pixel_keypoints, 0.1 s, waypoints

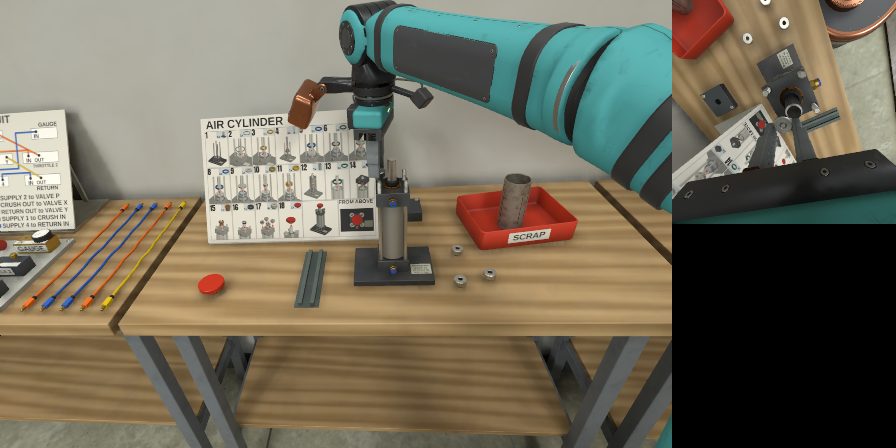R 74 -105 708, 9 83 55, -30 55 -78, 23. Base. Camera 539, -9 -83 -56

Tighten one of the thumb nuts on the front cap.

R538317503548409487531416519 B500500500
